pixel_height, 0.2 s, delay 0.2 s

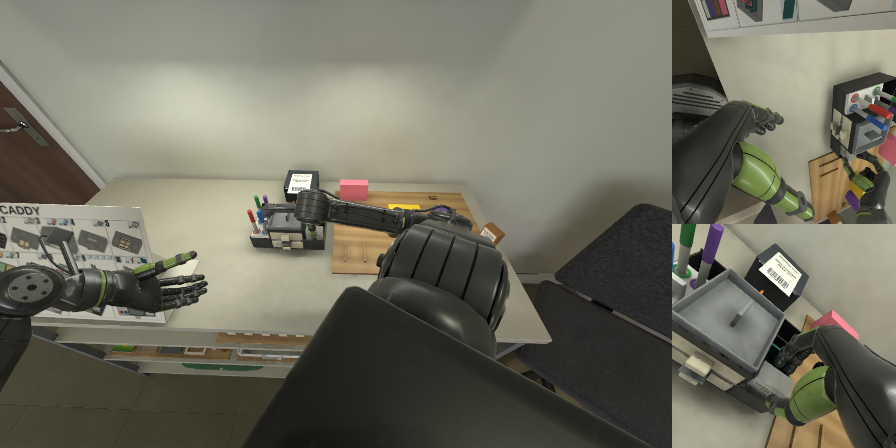R -63 533 479, 2 100 5, 0 -5 100, 33, tips 15 23 124, 24 71 125, 6 71 125, -10 42 63, -21 38 58. L -299 438 275, 83 20 52, 28 -96 -8, 96, tips 15 12 123, 21 -106 124, 4 -106 125, -13 -107 122, -28 -104 102. Base. Head -58 47. Camera 621, 0 73 68, 100 0 0

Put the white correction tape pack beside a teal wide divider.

R313220116t500500500i500501500m500500500r500499502l500500500 L194268182t500500500i500500500m500500500 B500500500
